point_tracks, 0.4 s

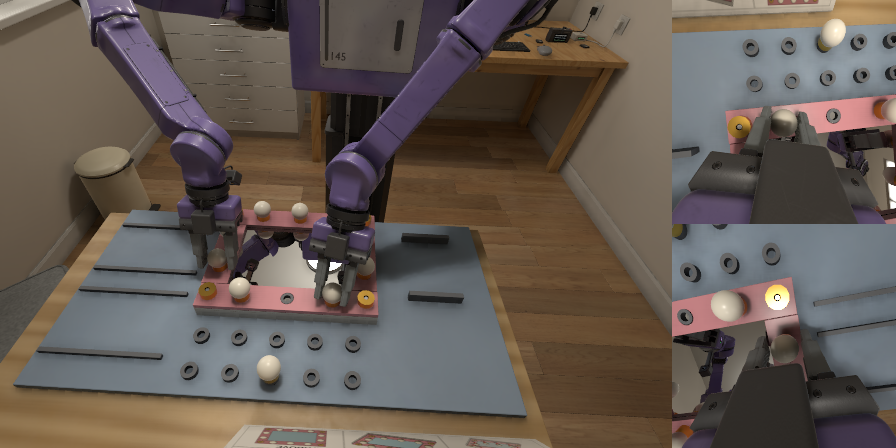R -219 66 657, -4 89 46, -100 -5 1, 45. L -6 118 608, -17 95 26, -95 -23 20, 35. Base. Camera 1398, 3 -72 -70
0: (208.6, 199.2, 0.602)
1: (234.1, 259.9, 0.656)
2: (199.2, 258.0, 0.657)
10: (344.1, 225.6, 0.577)
11: (316.4, 288.0, 0.614)
12: (347.1, 296.6, 0.602)
base: (0.000, 0.000, 0.000)

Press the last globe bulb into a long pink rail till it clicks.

0: (208.6, 198.6, 0.602)
1: (234.1, 259.3, 0.656)
2: (199.2, 257.5, 0.657)
10: (344.2, 225.2, 0.577)
11: (313.8, 286.8, 0.615)
12: (349.8, 296.9, 0.601)
